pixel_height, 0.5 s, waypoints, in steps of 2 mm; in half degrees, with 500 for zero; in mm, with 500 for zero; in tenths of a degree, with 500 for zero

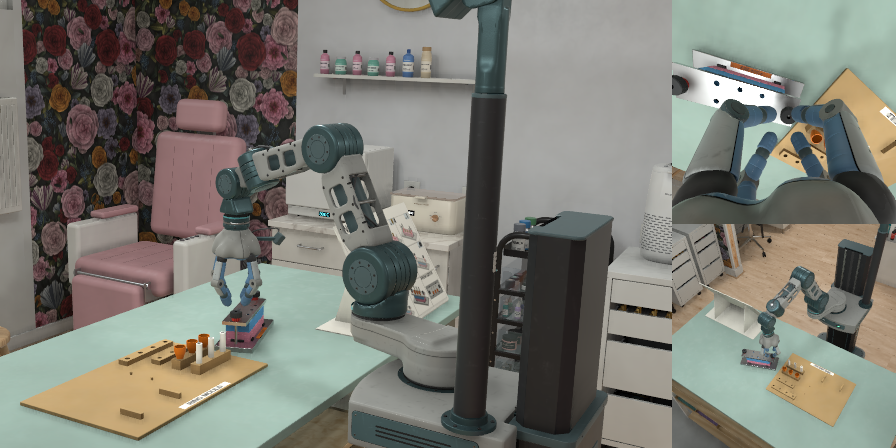R -212 549 1852, 0 100 0, -60 0 -80, 35, tips 0 -27 157, 27 0 158, 0 27 158, -27 0 158. Base. Camera 1522, 1 20 98, 100 -3 0

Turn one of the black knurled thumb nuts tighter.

R235310470500488500501t500500500i500500499m500500499r500500500 B500500500
